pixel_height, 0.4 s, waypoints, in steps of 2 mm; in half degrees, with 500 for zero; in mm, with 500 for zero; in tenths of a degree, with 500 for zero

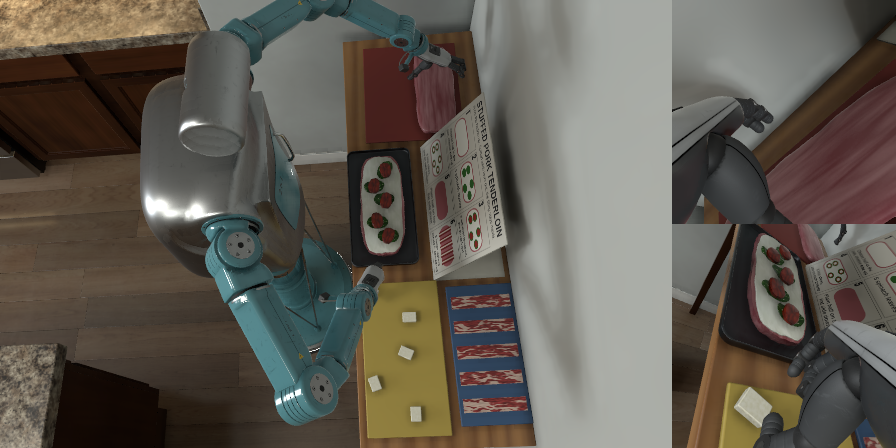R -41 1450 414, 0 100 0, 46 0 89, 27, tips 16 17 107, 16 76 107, 6 43 74. L 173 1436 1070, 0 100 0, -100 0 -1, 96, tips 15 32 111, 21 -125 112, 4 -125 113. Base. Camera 2367, -9 92 38, 100 9 0

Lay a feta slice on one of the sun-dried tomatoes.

R370290443500504500492t500508499i501493499m500500498 L435077465t499501499m500500500 B500500500
